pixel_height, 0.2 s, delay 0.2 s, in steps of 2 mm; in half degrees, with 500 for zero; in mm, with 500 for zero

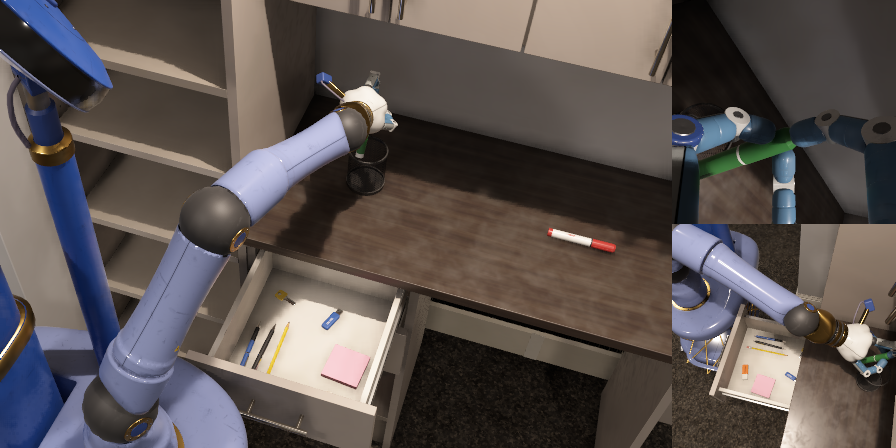R 116 1069 1246, 24 47 85, 90 -44 -2, 15, tips 0 -16 132, 11 7 131, -14 8 132. Camera 2072, 3 75 66, 100 -4 0

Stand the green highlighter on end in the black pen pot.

R377097486519500494486t500505497i497499498m507493494
